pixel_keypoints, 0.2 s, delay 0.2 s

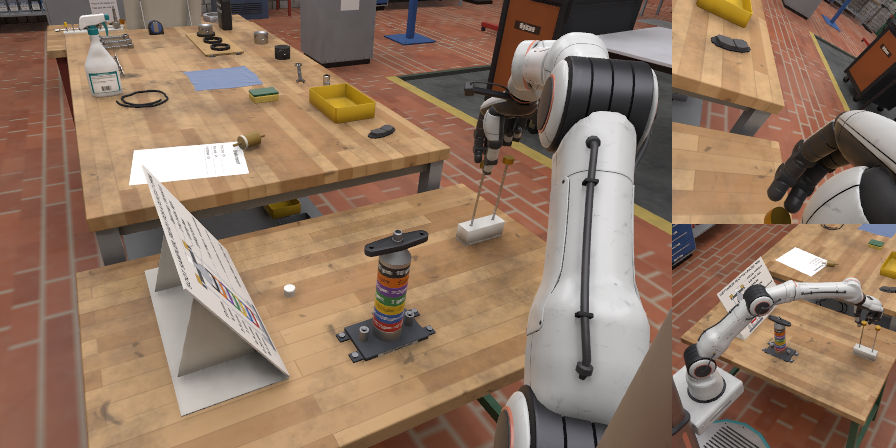R 350 -147 1152, -3 84 55, 9 -54 84, 33, tips 21 40 177, 33 94 178, 9 94 178, -14 57 94, -31 55 85. Base. Camera 725, 3 -84 -55

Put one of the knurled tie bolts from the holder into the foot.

R658331500649410505646399495t500507500i500492500m500492500r500500500l500500500
